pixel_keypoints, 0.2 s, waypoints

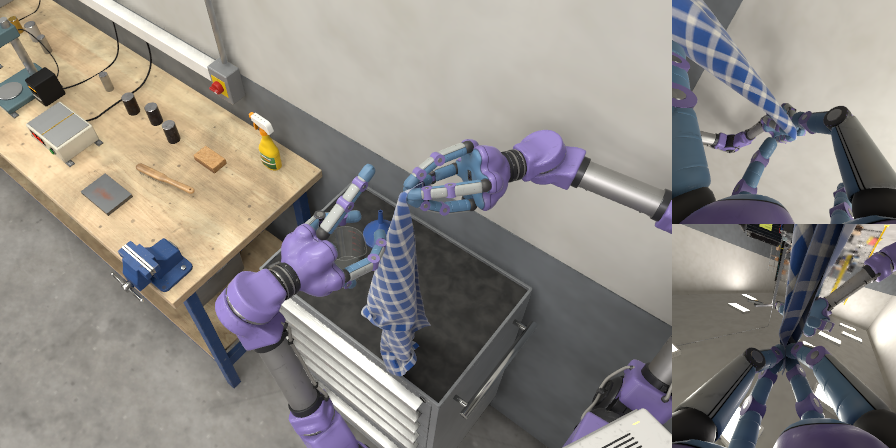R 145 -61 1147, -94 25 -22, 30 34 -89, 0, tips 0 -9 181, 13 2 182, 1 10 184, -12 -2 181. L 53 7 1147, 72 -45 52, -69 -56 47, 39, tips 0 30 179, 146 0 157, 0 -29 179, -144 0 159. Camera 1640, -7 -59 -81

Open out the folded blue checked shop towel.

R635427503575448501579451501t500518490i476498485m499474485r523503486 L482543487517479489543510488t500500500i500500500m500500500r497500498
